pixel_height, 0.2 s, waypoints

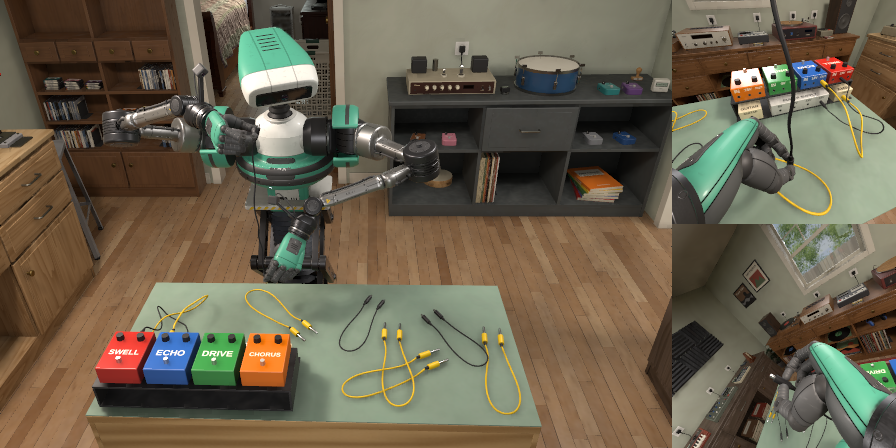R -185 481 1154, 96 26 -5, -5 0 -100, 0, tips 17 36 106, 19 56 107, 6 45 63, -10 43 56, -22 42 51. L -209 886 1168, -55 83 7, 5 -5 100, 0, tips 15 -33 124, 17 -53 125, 6 -43 71, -10 -40 63, -21 -39 57. Base. Camera 992, -2 53 85, 100 3 0

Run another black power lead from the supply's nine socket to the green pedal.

R259136512500500500501t501506497i501493497m500500500r500500500l500500500 L267276107500500500499t502486496i502513495m500500498r500500498l501499499
